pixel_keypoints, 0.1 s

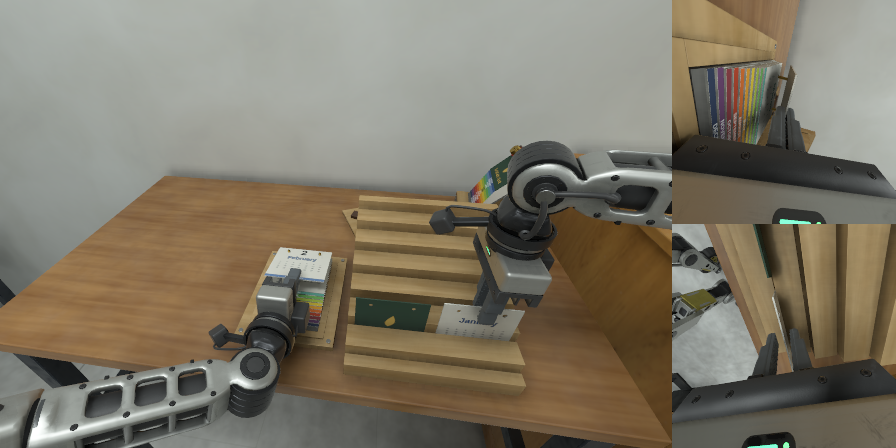R 212 120 440, 0 81 59, 13 -59 80, 18. L -75 96 560, 14 -47 87, 2 -88 -47, 1. Base. Head -21 37. Camera 475, 0 -80 -60

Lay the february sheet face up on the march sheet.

R673534510 L437651500459574507458584501 B500500500 E501500
